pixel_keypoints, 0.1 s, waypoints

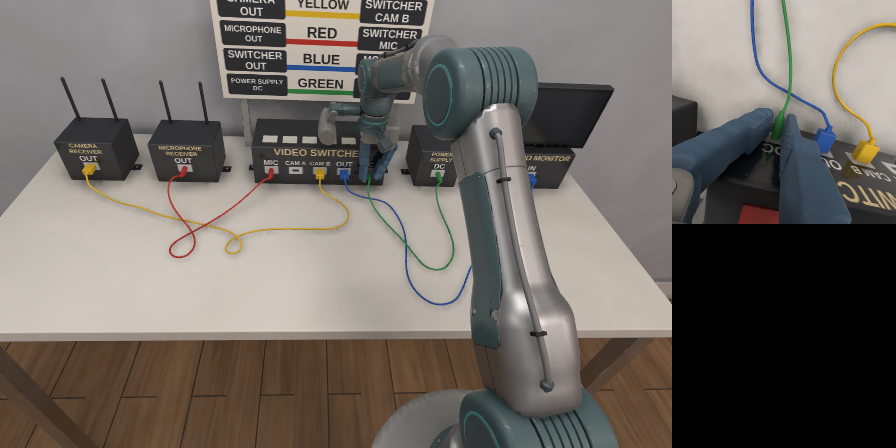R 75 -120 1003, -6 72 69, -100 -1 -7, 15. Base. Camera 637, 5 -73 -68

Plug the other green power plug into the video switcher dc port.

R535364499536428499522427499 B500499500
